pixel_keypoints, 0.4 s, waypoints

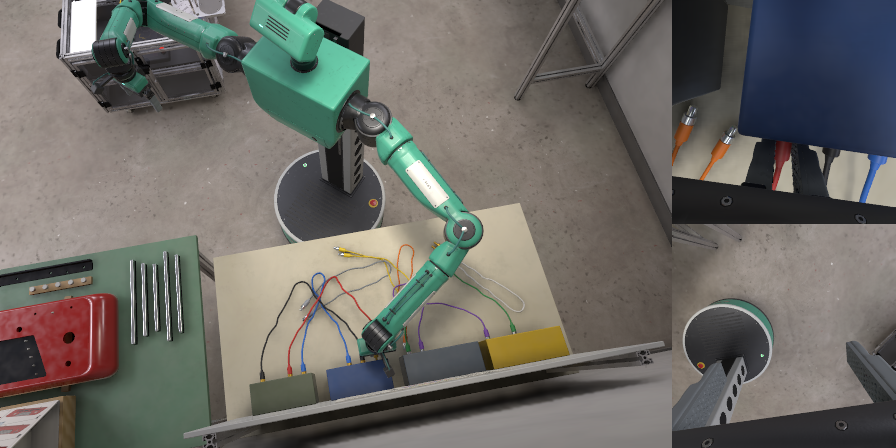R -610 -395 1411, 3 35 94, -85 -49 21, 110. L 126 409 1419, 4 48 88, -99 17 -4, 15. Base. Camera 1546, -3 -35 -94

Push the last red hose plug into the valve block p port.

R290276500 L541682497535697497543694496 B500500500
